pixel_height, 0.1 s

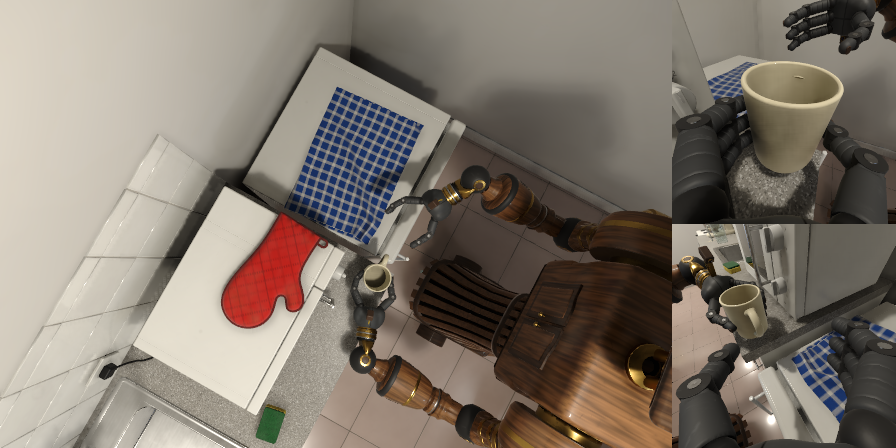R 195 1184 95, -77 37 -51, -55 1 84, 101, tips 0 -60 145, 23 59 147, 0 59 146, -23 59 147. L 117 1248 -58, 17 20 96, 99 0 -17, 71, tips 0 48 145, 23 -41 147, 0 -41 146, -23 -40 147. Camera 1385, 0 100 8, 100 0 0

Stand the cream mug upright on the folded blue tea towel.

R402225200500500500501t500500500i500501500m500500500r500500500 L377264138500503500486t500475496i500515498m500516498r500515498
